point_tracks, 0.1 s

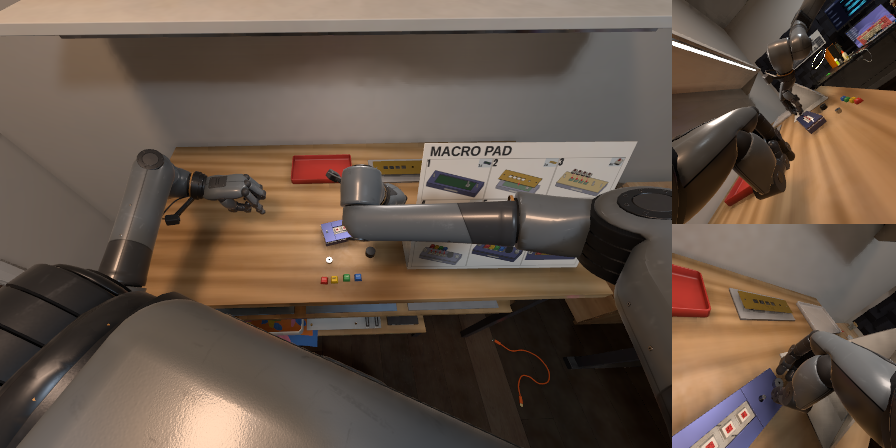R 116 -24 675, 0 56 83, 77 -53 35, 18, tips 16 29 124, 25 64 125, 6 64 125, -13 40 66. L -195 -40 667, 53 42 74, -84 38 39, 0, tips 23 -44 81, 23 -47 124, 6 -44 75, -13 -41 67. Head 22 56. Camera 597, 0 -56 -83
0: (386.9, 182.0, 0.575)
1: (374.0, 217.4, 0.668)
2: (384.4, 209.9, 0.682)
3: (0.016, 0.029, 0.124)
4: (0.025, 0.064, 0.125)
5: (0.006, 0.064, 0.125)
6: (-0.013, 0.040, 0.066)
10: (219.7, 182.4, 0.579)
11: (256.7, 209.0, 0.671)
12: (262.3, 206.0, 0.663)
13: (0.023, -0.044, 0.081)
14: (0.023, -0.047, 0.124)
15: (0.006, -0.044, 0.075)
16: (-0.013, -0.041, 0.067)
head: (0.382, 0.978)

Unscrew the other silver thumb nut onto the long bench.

0: (386.9, 183.8, 0.581)
1: (374.1, 218.8, 0.673)
2: (384.4, 211.3, 0.687)
3: (0.016, 0.029, 0.123)
4: (0.025, 0.065, 0.125)
5: (0.006, 0.064, 0.124)
14: (0.024, -0.046, 0.123)
